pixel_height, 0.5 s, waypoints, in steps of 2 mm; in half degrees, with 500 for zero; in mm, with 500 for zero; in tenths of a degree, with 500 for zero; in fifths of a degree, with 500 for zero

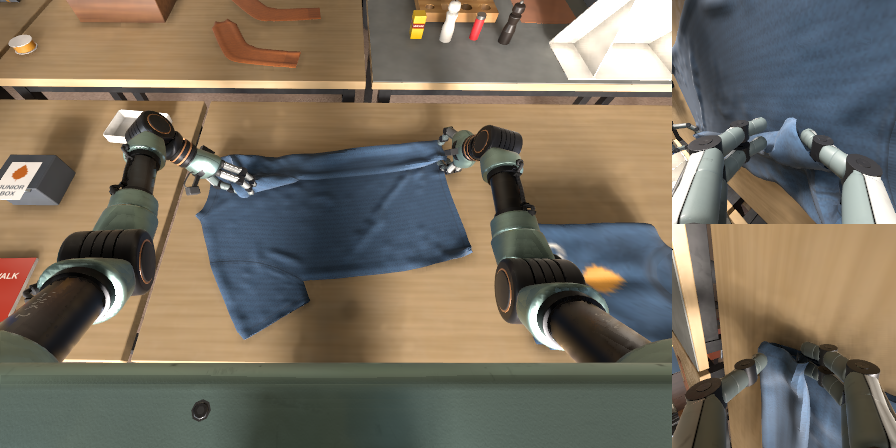R 297 657 603, -13 77 63, 19 64 -74, 36, tips 0 -27 146, 12 26 147, -12 26 146. L -236 654 476, 61 79 -1, -77 60 22, 37, tips 0 27 146, 12 -27 147, -12 -27 147. Base. Head 0 60. Camera 1470, 0 87 49, 100 0 0

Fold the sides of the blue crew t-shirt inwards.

R457154412500500500503t500499500i500500500m500502500 L240200411500500500502t500501500i500499500m500500500 B500500500 E500500
